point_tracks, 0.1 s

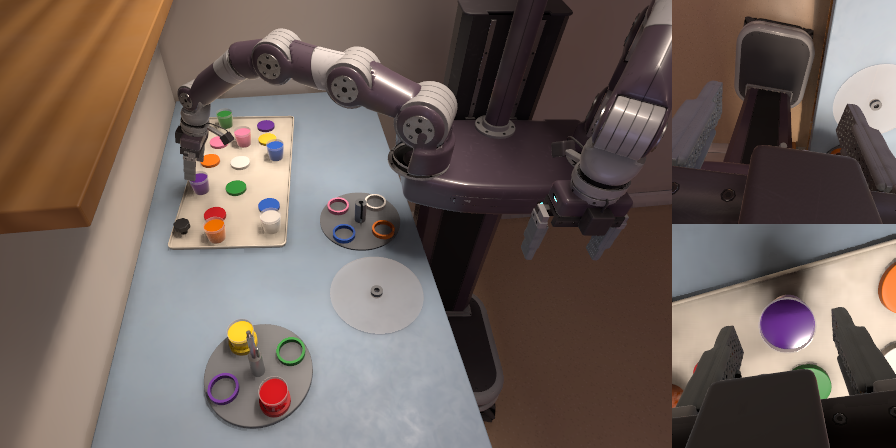R -388 -158 1216, -24 67 70, 5 -72 70, 73. L 357 39 702, 0 70 72, -100 -1 1, 94. Base. Camera 853, 0 -70 -72
0: (193.9, 129.5, 1.132)
1: (188.5, 176.3, 1.184)
2: (197.8, 154.9, 1.249)
10: (592.1, 190.7, 0.616)
11: (524.4, 247.4, 0.702)
12: (596.8, 248.0, 0.702)
base: (0.000, 0.000, 0.000)

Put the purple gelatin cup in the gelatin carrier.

0: (197.6, 138.1, 1.152)
1: (192.0, 183.7, 1.204)
2: (201.1, 162.3, 1.270)
10: (591.9, 190.7, 0.616)
11: (524.3, 247.4, 0.702)
12: (596.6, 247.9, 0.702)
base: (0.000, 0.000, 0.001)
